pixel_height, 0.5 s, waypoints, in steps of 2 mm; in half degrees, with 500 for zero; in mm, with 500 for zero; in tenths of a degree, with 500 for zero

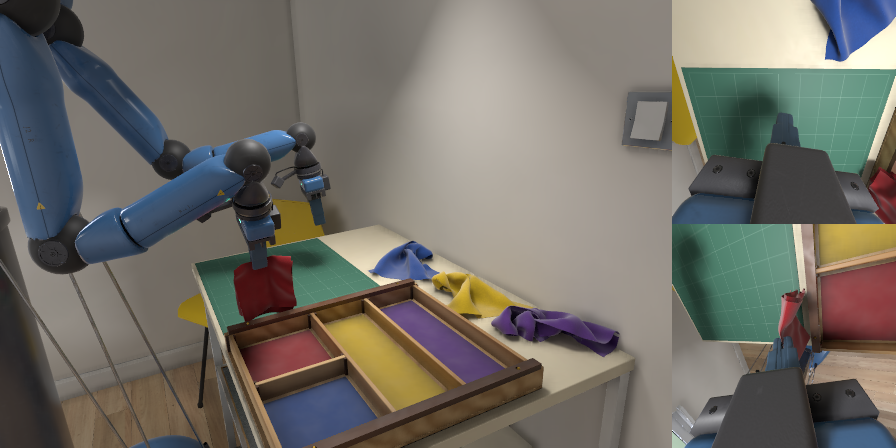R -173 329 824, -9 93 37, 38 37 -85, 2. L -68 358 1163, 13 99 5, 24 2 -97, 0. Base. Camera 1286, -2 31 95, 100 7 0

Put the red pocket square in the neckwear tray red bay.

R284333433498499500500 L318219464 B500500500
